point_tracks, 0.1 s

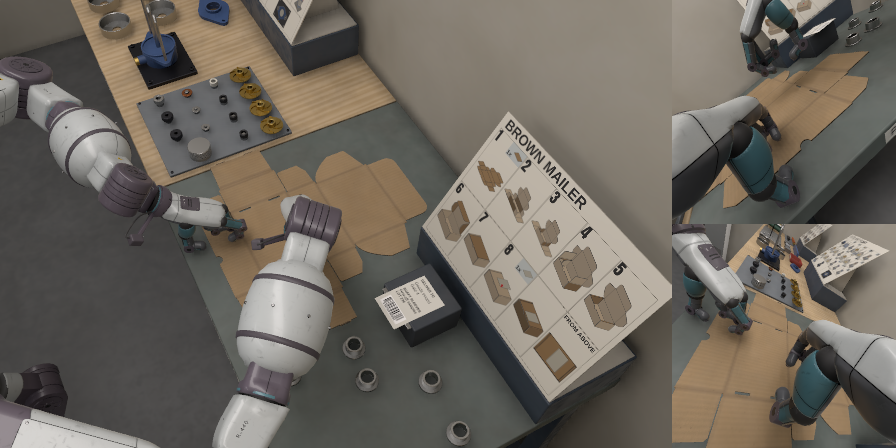R -77 41 1355, 0 59 81, -16 -80 58, 24, tips 24 27 134, 25 87 134, 9 54 92. L -260 43 1450, 17 55 82, -97 26 2, 30, tips 24 -23 132, 24 -92 135, 8 -54 93. Base. Camera 1201, 0 -59 -81
0: (294.6, 207.9, 1.258)
1: (299.0, 251.5, 1.343)
2: (296.5, 234.3, 1.368)
3: (0.024, 0.027, 0.134)
4: (0.025, 0.087, 0.134)
5: (0.009, 0.054, 0.092)
10: (199.6, 211.6, 1.352)
11: (207.0, 245.2, 1.451)
12: (228.6, 239.4, 1.450)
13: (0.024, -0.023, 0.132)
14: (0.024, -0.092, 0.135)
15: (0.008, -0.054, 0.093)
base: (0.000, 0.000, 0.000)

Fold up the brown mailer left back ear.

0: (298.7, 217.4, 1.288)
1: (304.6, 259.8, 1.372)
2: (298.4, 242.3, 1.398)
3: (0.024, 0.026, 0.133)
4: (0.025, 0.091, 0.136)
5: (0.009, 0.054, 0.093)
10: (198.8, 212.0, 1.353)
11: (205.9, 245.7, 1.451)
12: (228.8, 239.5, 1.450)
13: (0.027, -0.017, 0.129)
14: (0.024, -0.093, 0.135)
